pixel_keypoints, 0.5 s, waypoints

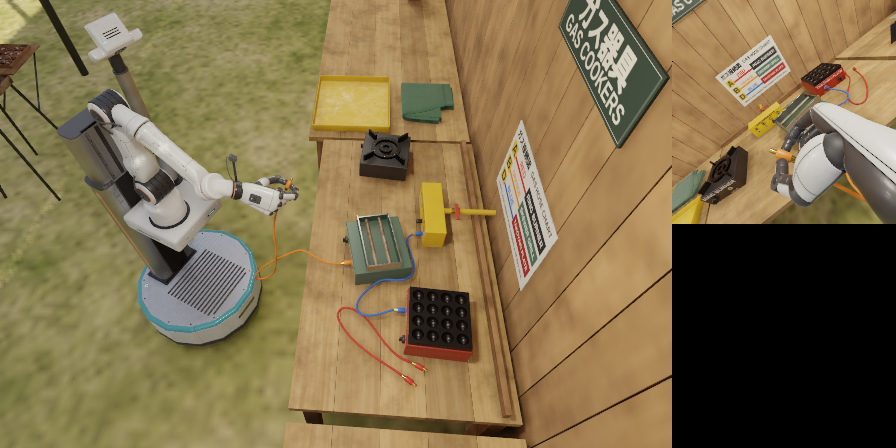R -165 -143 1533, 56 -32 76, 75 59 -31, 3, tips 25 49 154, 27 81 156, 9 64 89, -15 61 79, -31 59 73. Base. Camera 2212, -2 -60 -80

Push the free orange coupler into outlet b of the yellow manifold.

R437430517456418518459421520t503516493i502484491m500499501r500500499l501500500 B500500500
